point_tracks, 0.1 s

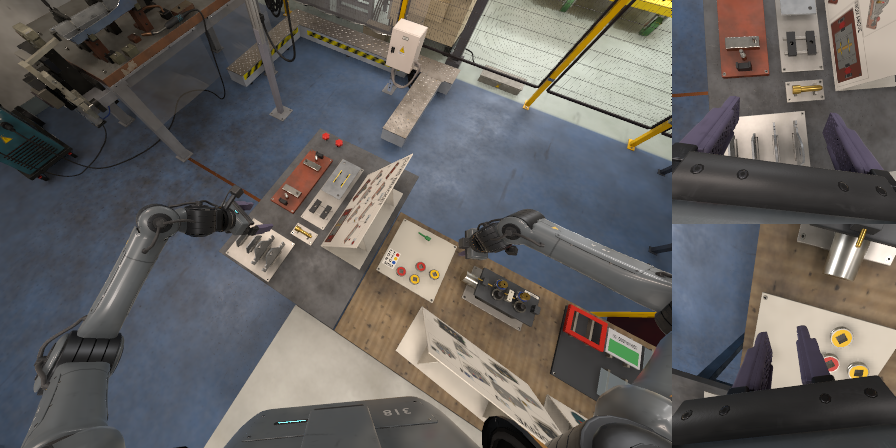R 466 91 817, 14 26 96, -12 96 -24, 30. L -256 -23 740, 38 -7 92, 69 68 -23, 94. Camera 931, 0 -36 -93
0: (478.3, 242.2, 0.703)
1: (462.5, 241.2, 0.823)
2: (462.8, 254.7, 0.811)
10: (227.6, 217.8, 0.629)
11: (268.2, 227.8, 0.727)
12: (246.9, 204.6, 0.753)

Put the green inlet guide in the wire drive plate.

0: (469.0, 234.1, 0.725)
1: (454.7, 235.6, 0.845)
2: (453.0, 248.3, 0.833)
10: (227.6, 217.9, 0.629)
11: (268.2, 227.9, 0.727)
12: (246.9, 204.6, 0.753)
